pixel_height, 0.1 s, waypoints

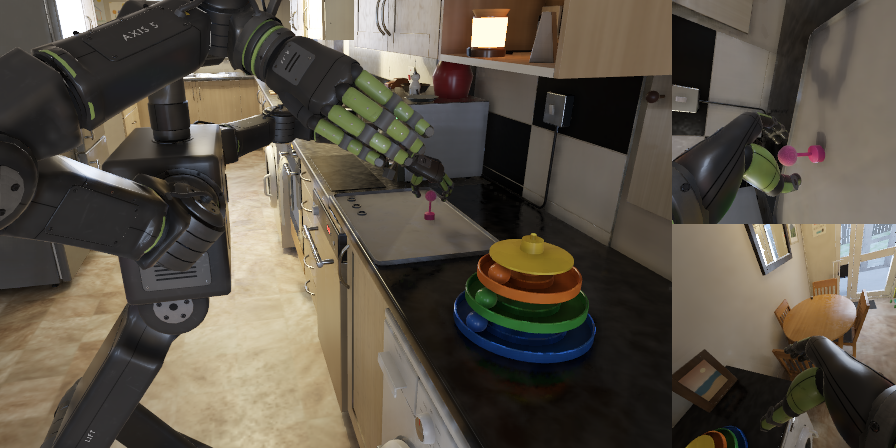R 61 96 527, 76 61 22, 28 -1 -96, 96, tips 15 -12 123, 21 106 124, 4 106 125, -13 107 122, -28 104 102. L 266 451 1346, 19 86 48, -95 3 32, 57, tips 15 -11 124, 24 -83 125, 6 -83 126, -10 -40 66, -21 -39 59. Base. Camera 528, 0 37 93, 100 1 0

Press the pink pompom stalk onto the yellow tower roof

R394122432 L430194077500500500488t500494500i500507500m500507500r500500500l500500500 B500500500
